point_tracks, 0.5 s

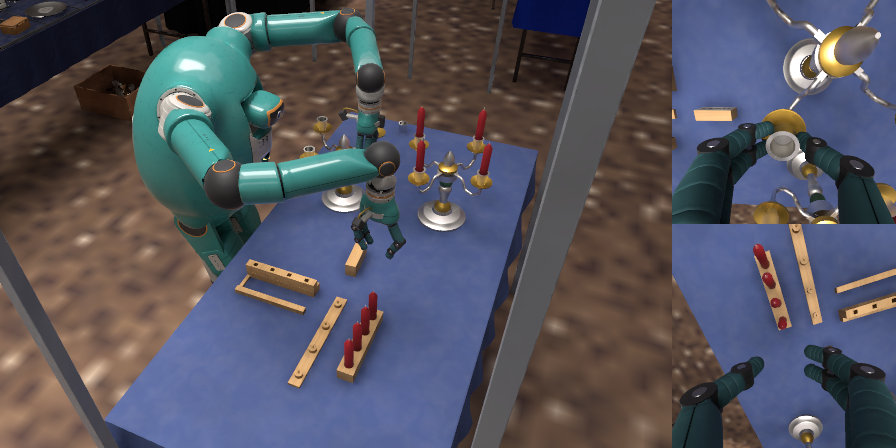R 94 51 1262, 2 75 66, -79 -39 47, 43, tips 0 -31 145, 12 30 147, -12 30 146. L 89 -187 1572, 1 75 66, 38 -61 69, 23, tips 0 21 146, 12 -19 147, -12 -19 148. Base. Camera 1883, -2 -75 -66
0: (378.9, 204.1, 1.183)
1: (389.1, 251.9, 1.247)
2: (365.5, 240.1, 1.277)
3: (0.000, -0.031, 0.145)
4: (0.012, 0.030, 0.147)
5: (-0.012, 0.030, 0.146)
10: (368.2, 117.1, 1.493)
11: (369.7, 151.1, 1.587)
12: (364.3, 159.3, 1.557)
13: (0.000, 0.021, 0.146)
14: (0.012, -0.019, 0.147)
15: (-0.012, -0.019, 0.148)
base: (0.000, 0.000, 0.000)

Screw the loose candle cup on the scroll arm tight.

0: (378.9, 204.1, 1.183)
1: (389.3, 252.0, 1.247)
2: (365.4, 240.1, 1.277)
3: (0.000, -0.030, 0.145)
4: (0.012, 0.031, 0.147)
10: (368.9, 117.3, 1.492)
11: (371.8, 154.5, 1.574)
12: (363.3, 156.0, 1.569)
13: (0.000, -0.007, 0.133)
14: (0.012, 0.004, 0.138)
15: (-0.012, 0.002, 0.138)
